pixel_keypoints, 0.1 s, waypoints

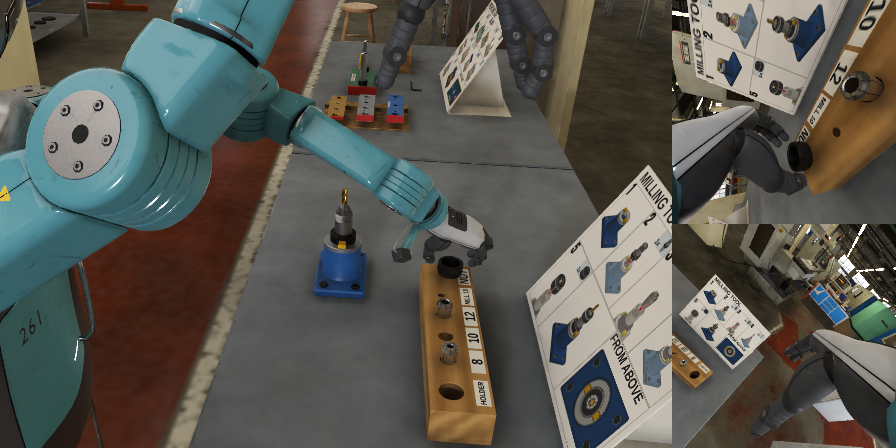R 100 -121 570, -3 88 47, 100 2 3, 96, tips 15 -12 123, 21 106 124, 4 106 125. L 196 57 1175, -3 48 88, -100 -2 -3, 56, tips 15 -12 124, 21 -83 126, 4 -83 125. Base. Camera 691, 3 -88 -48

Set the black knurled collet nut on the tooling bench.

R636096499 L627506506593556505633557505t500499500i500501500m500502500 B500500500
